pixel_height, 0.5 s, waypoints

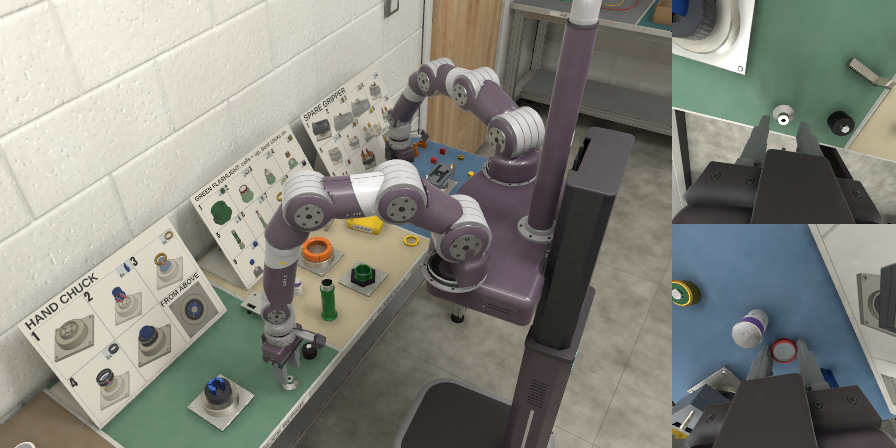R 150 1205 1665, 0 100 -1, -52 1 86, 36. L -167 1165 871, 1 100 0, 48 -1 88, 40. Base. Camera 1221, -3 64 76, 100 5 0

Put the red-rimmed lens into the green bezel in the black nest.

R398173025500501500497 L287369055 B500500500
